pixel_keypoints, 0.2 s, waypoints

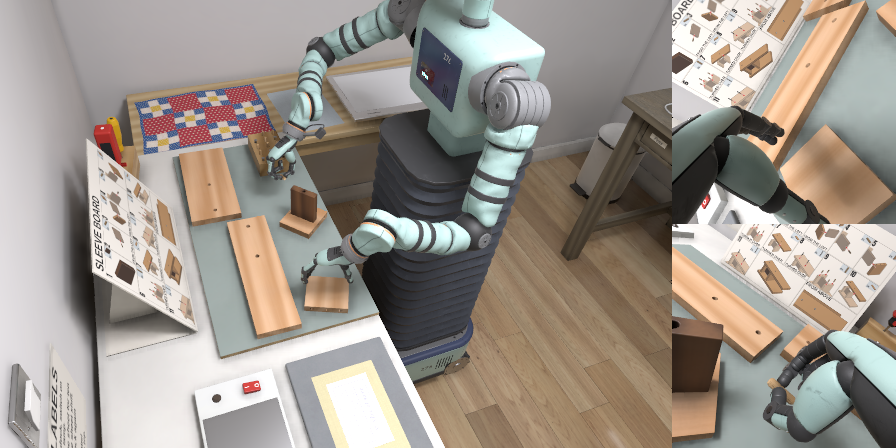R -143 -120 1410, 8 88 46, -89 27 -37, 0, tips 15 31 90, 16 46 92, 5 38 54. L -18 123 1190, -5 71 70, 100 6 1, 81, tips 13 11 103, 18 -89 104, 4 -89 106. Base. Camera 1867, 5 -71 -70

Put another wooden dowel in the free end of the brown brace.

R440363503452428496442431494t501504498i501496498m500500500 L493525500513581499469577500t501501500i501500500m500500500 B500500500
